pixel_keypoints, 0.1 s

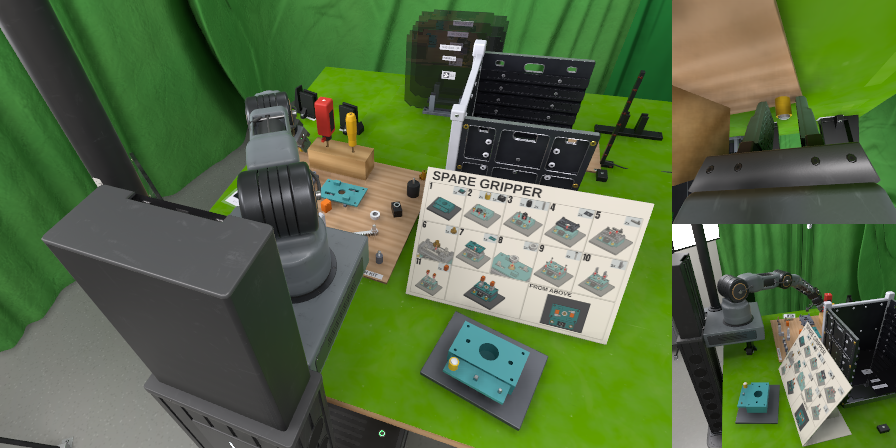R -114 -261 1422, 34 26 91, -85 -32 41, 30. Base. Camera 851, -7 -70 -71

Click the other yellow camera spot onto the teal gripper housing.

R448355500467381505462379496 B500500500
